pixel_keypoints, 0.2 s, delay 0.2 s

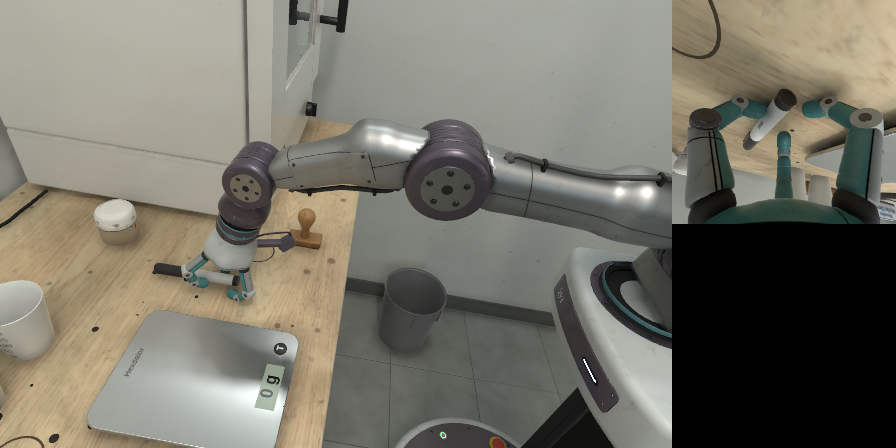R -185 96 648, -37 69 62, -12 63 -77, 37, tips 0 -25 111, 23 13 112, -21 12 111. Camera 509, 12 -77 -63

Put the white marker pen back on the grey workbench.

R399515500389569503376613497t500500500i503502502m500500499
